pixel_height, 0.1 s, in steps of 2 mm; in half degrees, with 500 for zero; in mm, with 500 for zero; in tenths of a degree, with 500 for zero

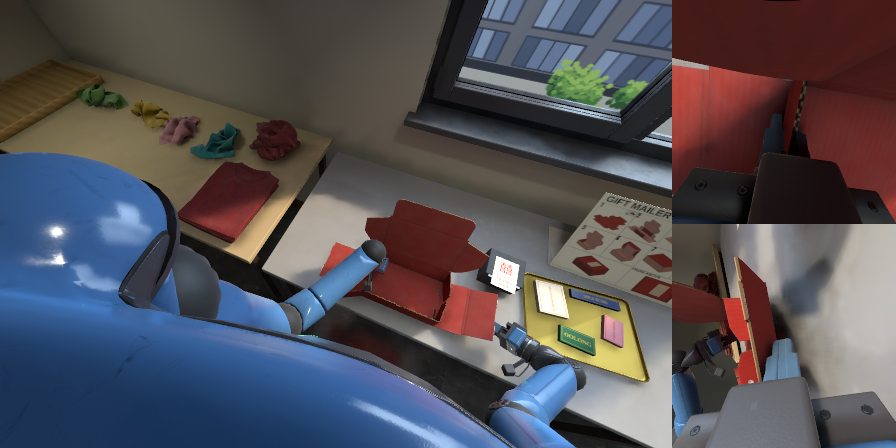R 460 852 180, -56 45 70, 44 87 -21, 0. L 136 884 370, 13 97 21, 91 -3 -42, 7. Base. Camera 1662, 0 85 53, 100 0 0

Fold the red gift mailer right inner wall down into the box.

R478317405499498500500 L371267384503500502494 B500500500
